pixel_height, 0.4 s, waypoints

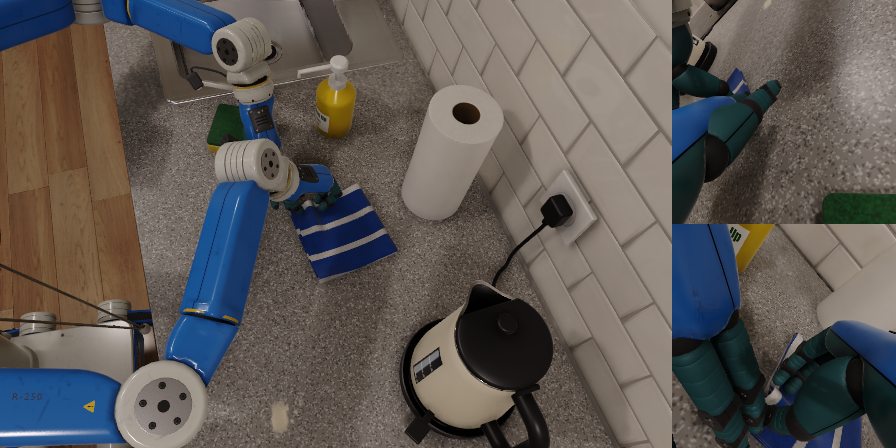R 4 809 466, -3 100 -2, 90 4 43, 24, tips 15 33 124, 21 72 125, 4 72 125. L -82 816 553, -3 100 6, -43 -7 90, 28, tips 56 -104 74, 27 -144 97, 5 -151 104. Base. Camera 829, 6 88 47, 100 -7 0

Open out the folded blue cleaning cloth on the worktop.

R306204023500500500501t500499500i500500500m500500500 L260164013500500500501t499500500i500501500m499496496 B500500500
